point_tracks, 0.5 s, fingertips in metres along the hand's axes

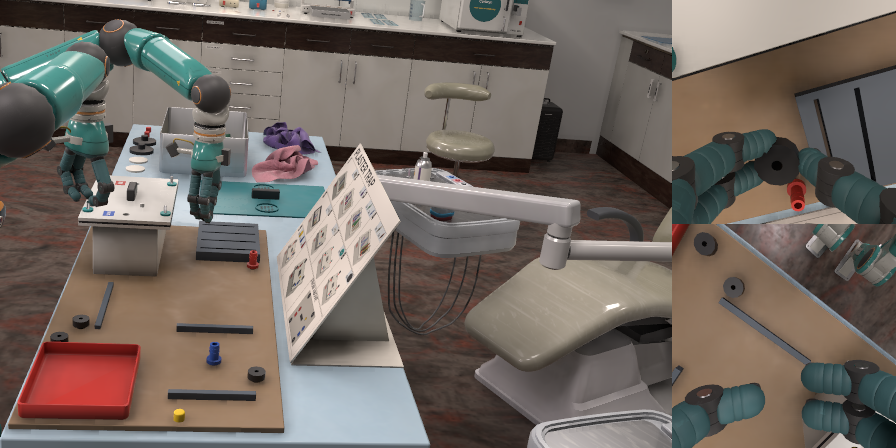R -420 -36 1393, -9 93 36, -72 -31 62, 19, tips 0 -19 130, 12 17 131, -12 17 131. L -255 -26 1616, -10 93 37, 21 -34 92, 15, tips 0 16 144, 12 -13 145, -12 -19 147. Base. Camera 720, 10 -92 -37
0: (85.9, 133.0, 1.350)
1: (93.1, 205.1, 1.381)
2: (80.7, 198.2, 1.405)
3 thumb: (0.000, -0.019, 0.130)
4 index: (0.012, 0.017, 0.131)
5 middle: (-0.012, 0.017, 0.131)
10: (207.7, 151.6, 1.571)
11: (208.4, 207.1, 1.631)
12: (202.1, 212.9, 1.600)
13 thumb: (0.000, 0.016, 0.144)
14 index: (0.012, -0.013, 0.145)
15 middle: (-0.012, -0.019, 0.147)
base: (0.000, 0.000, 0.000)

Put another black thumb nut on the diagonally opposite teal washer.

0: (85.8, 133.0, 1.350)
1: (93.1, 205.1, 1.380)
2: (80.6, 198.2, 1.405)
10: (179.9, 112.3, 1.638)
11: (179.7, 168.0, 1.691)
12: (175.9, 170.7, 1.673)
13 thumb: (0.000, -0.002, 0.136)
14 index: (0.012, -0.004, 0.141)
15 middle: (-0.012, 0.000, 0.139)
